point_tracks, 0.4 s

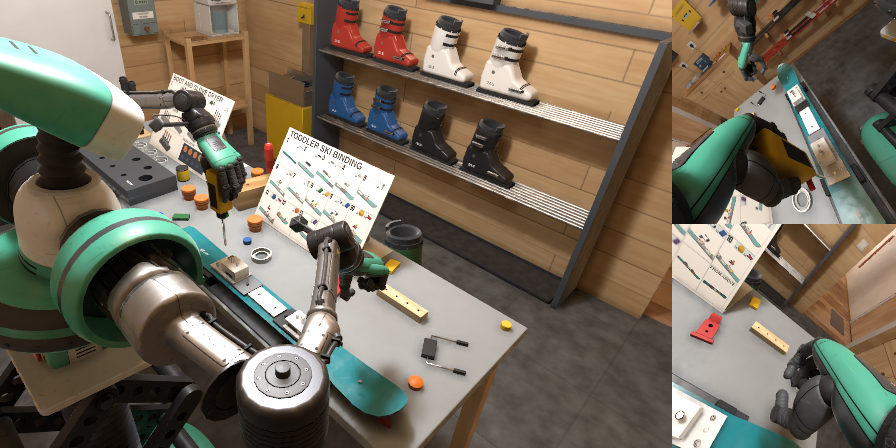R 43 143 951, -5 83 56, 70 -37 61, 7, tips 17 31 106, 18 63 107, 7 44 74, -10 40 66, -21 39 60. L -276 -73 1109, -4 84 54, -75 -38 54, 36, tips 15 -21 125, 22 -72 125, 5 -72 125, -13 -63 121, -28 -68 109. Base. Camera 817, 5 -83 -55
0: (361.0, 245.9, 0.883)
1: (351.7, 295.8, 0.942)
2: (360.5, 289.7, 0.959)
3: (0.017, 0.031, 0.106)
4: (0.018, 0.063, 0.107)
5: (0.007, 0.044, 0.074)
6: (-0.010, 0.040, 0.066)
7: (-0.021, 0.039, 0.060)
10: (214.2, 145.5, 1.044)
11: (212.4, 188.2, 1.124)
12: (226.7, 196.3, 1.094)
13: (0.015, -0.021, 0.125)
14: (0.022, -0.072, 0.125)
15: (0.005, -0.072, 0.125)
16: (-0.013, -0.063, 0.121)
17: (-0.028, -0.068, 0.109)
base: (0.000, 0.000, 0.000)

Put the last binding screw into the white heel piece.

0: (360.6, 245.9, 0.883)
1: (351.5, 295.9, 0.942)
2: (360.3, 289.7, 0.959)
3: (0.017, 0.032, 0.107)
4: (0.017, 0.062, 0.107)
5: (0.007, 0.043, 0.074)
10: (216.5, 153.6, 1.045)
11: (216.9, 196.6, 1.122)
12: (226.2, 203.2, 1.097)
13: (0.019, -0.057, 0.111)
14: (0.021, -0.049, 0.117)
15: (0.004, -0.059, 0.121)
17: (-0.028, -0.067, 0.109)
base: (0.000, 0.000, 0.001)
